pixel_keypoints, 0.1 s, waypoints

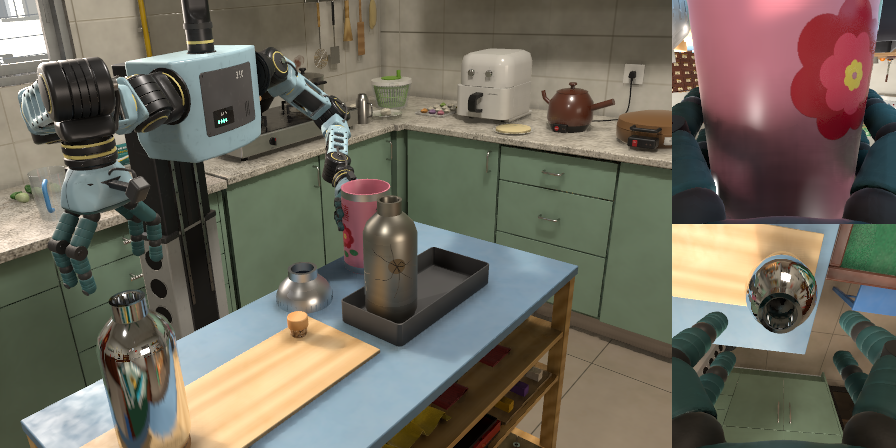R -282 51 756, 5 92 38, -56 34 -75, 84, tips 19 -50 131, 19 50 131, -19 51 131, -19 -51 131. L 70 -19 1374, 31 57 -76, 95 -16 27, 106, tips 19 61 131, 19 -62 131, -19 -64 130, -19 63 131. Base. Camera 627, -5 -92 -38

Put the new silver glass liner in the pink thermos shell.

R262432503312543501248589506t500506500i500494500m500494500r500506500 L512446500551481499506492501t500468503i501539503m500546503r501463503
